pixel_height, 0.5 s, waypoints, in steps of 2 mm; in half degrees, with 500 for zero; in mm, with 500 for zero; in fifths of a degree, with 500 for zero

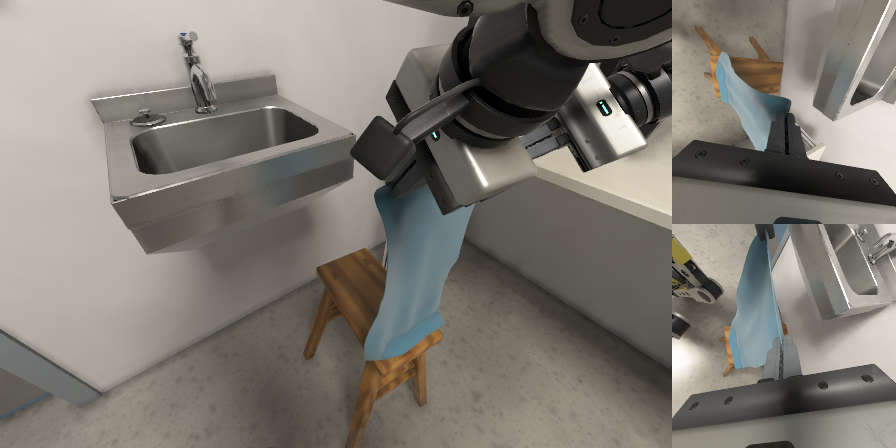R 220 168 329, -74 65 16, -37 -59 72, 2. L 70 153 248, -17 82 54, -36 -57 74, 2. Head 10 40. Camera 1068, 0 64 77, 100 0 0

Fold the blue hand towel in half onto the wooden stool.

R448171427512499506498 L361190434514499508498
